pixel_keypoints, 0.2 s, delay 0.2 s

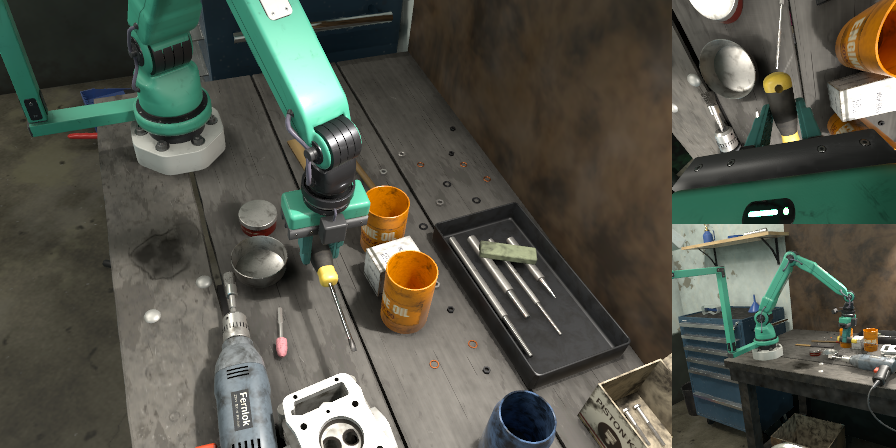R -24 40 910, -10 63 77, 95 -19 27, 33. Camera 771, 3 -69 -72

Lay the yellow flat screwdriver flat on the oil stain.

R471446502459529507472525497
